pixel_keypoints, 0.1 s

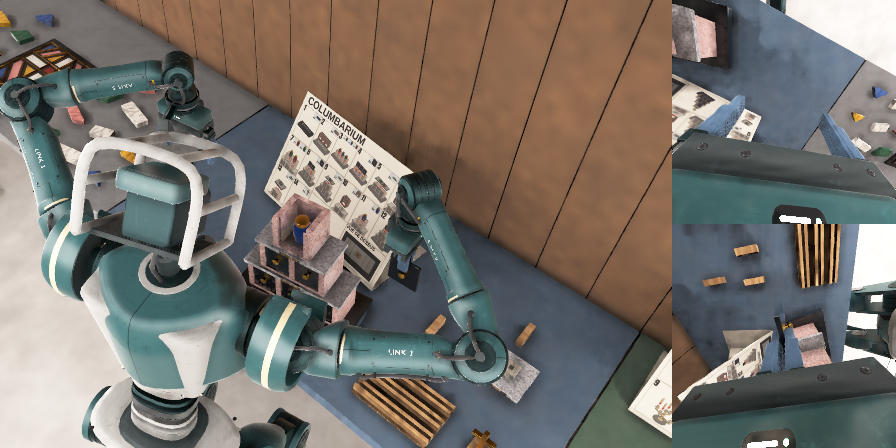R 136 77 1320, -4 66 75, -60 59 -55, 5. L -323 -168 1489, -4 65 75, -86 -41 31, 104. Base. Camera 1308, 4 -65 -75

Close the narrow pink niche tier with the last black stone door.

R568470488563528488558536490 L348323500333371500377402500 B500500500
